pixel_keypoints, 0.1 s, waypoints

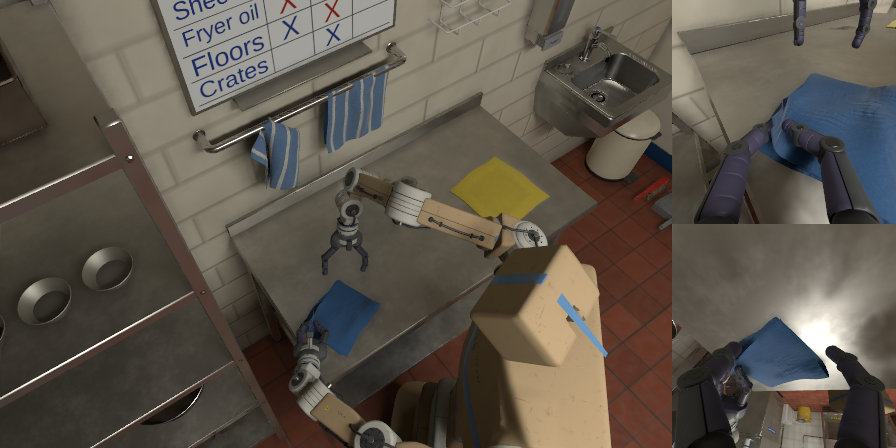R 25 136 1541, -4 81 58, 98 -7 18, 99, tips 0 -58 146, 0 58 147. L -66 292 1493, 4 -50 86, 100 1 -4, 0, tips 0 6 146, 0 -9 149. Camera 2299, -3 -56 -83

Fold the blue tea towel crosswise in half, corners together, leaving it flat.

R519515508494563509532567498t500500500i500500500 L473692500t500470481i500544468
